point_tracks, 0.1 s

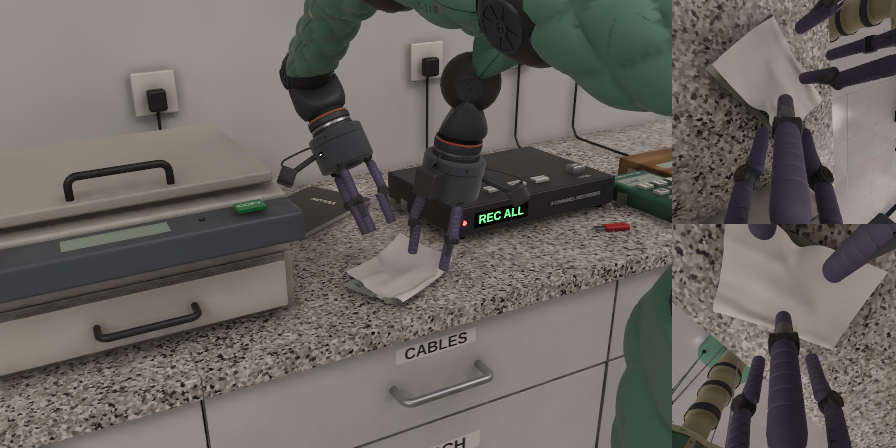R 143 38 952, -12 90 42, -26 -44 86, 51. L 55 -3 980, 40 91 -2, 58 -27 -76, 36. Camera 454, -4 -93 -38
0: (450.9, 171.7, 0.901)
1: (444.5, 261.8, 0.921)
2: (425.4, 238.4, 0.982)
10: (339.6, 146.5, 0.982)
11: (384.8, 215.4, 0.958)
12: (360.9, 225.9, 1.001)

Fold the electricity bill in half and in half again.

0: (452.1, 167.9, 0.908)
1: (432.9, 254.5, 0.937)
2: (424.1, 228.4, 0.998)
10: (339.7, 146.5, 0.982)
11: (384.8, 215.5, 0.958)
12: (360.9, 226.0, 1.001)
